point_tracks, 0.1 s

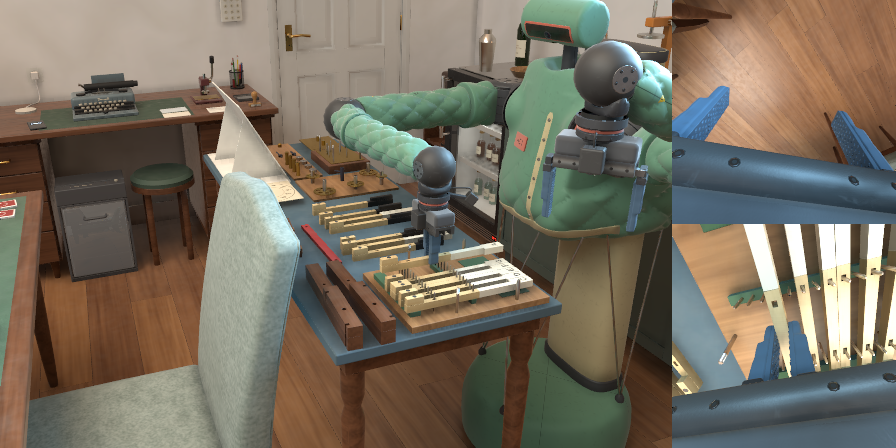R 211 72 1501, 2 92 39, 35 36 -86, 12. L 376 -14 1011, 2 92 39, 87 18 -46, 110. Camera 1557, -2 -92 -39
0: (432.1, 205.2, 1.454)
1: (426.8, 252.8, 1.514)
2: (433.6, 258.5, 1.487)
10: (598.1, 135.6, 0.964)
11: (634.0, 221.6, 0.981)
12: (543.1, 206.5, 1.040)

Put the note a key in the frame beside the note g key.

0: (431.9, 207.2, 1.456)
1: (427.9, 255.7, 1.511)
2: (432.1, 259.3, 1.494)
10: (598.2, 135.6, 0.964)
11: (634.1, 221.7, 0.981)
12: (543.2, 206.5, 1.040)
